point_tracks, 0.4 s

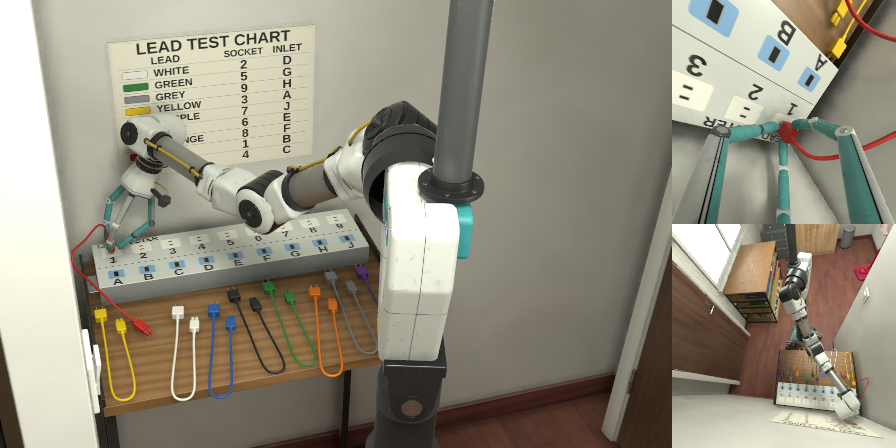R -496 41 2108, -45 81 39, -84 -24 -49, 24, tips 0 -16 200, 18 9 200, -16 8 200. Base. Camera 2116, 3 -83 -56
0: (132.5, 197.4, 2.062)
1: (122.1, 243.5, 2.119)
2: (103.3, 239.1, 2.098)
3: (0.000, -0.016, 0.200)
4: (0.018, 0.009, 0.200)
5: (-0.016, 0.008, 0.200)
base: (0.000, 0.000, 0.000)

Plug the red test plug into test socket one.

0: (132.7, 197.4, 2.063)
1: (118.5, 242.6, 2.116)
2: (107.6, 240.0, 2.103)
3: (0.000, 0.004, 0.190)
4: (-0.013, -0.008, 0.185)
5: (0.014, -0.008, 0.185)
